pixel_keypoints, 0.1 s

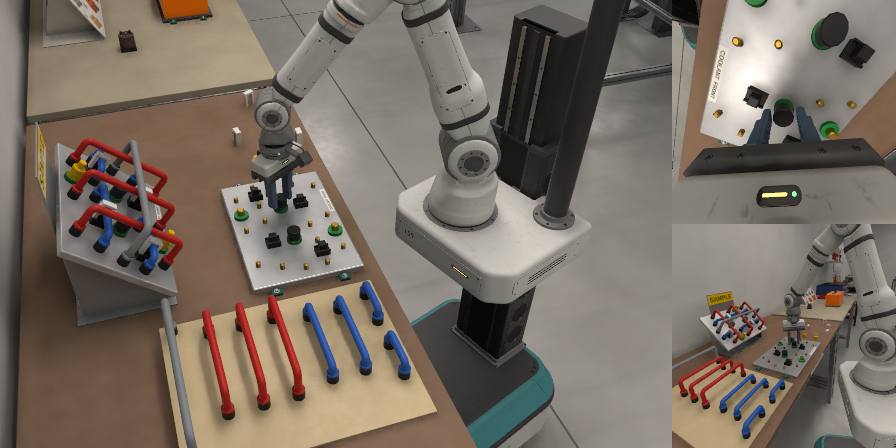R -123 -57 1524, 1 77 64, -64 50 -59, 35. Base. Camera 978, 0 -77 -64

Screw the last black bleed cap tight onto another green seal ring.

R440392500448449502439471498 B500500500
